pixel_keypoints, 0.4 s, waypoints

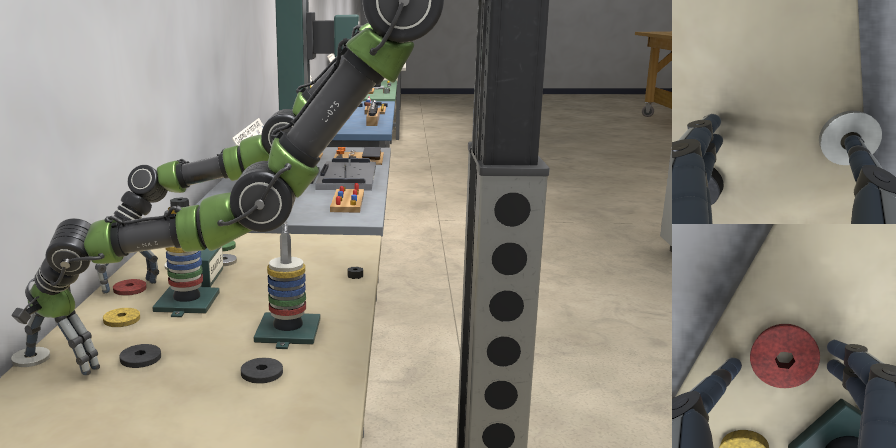R -487 134 1670, 2 96 29, 80 -19 57, 91, tips 0 -55 146, 12 54 147, -12 54 147. L -510 244 1311, 2 96 30, -90 -11 41, 126, tips 0 75 145, 12 -74 147, -12 -74 147. Base. Camera 631, -1 -96 -29

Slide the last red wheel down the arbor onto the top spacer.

R288515501269596500318579502t500500500i500500500m500500500 L216609501198688500253710501t500500500i500500500m500501500 B500500500
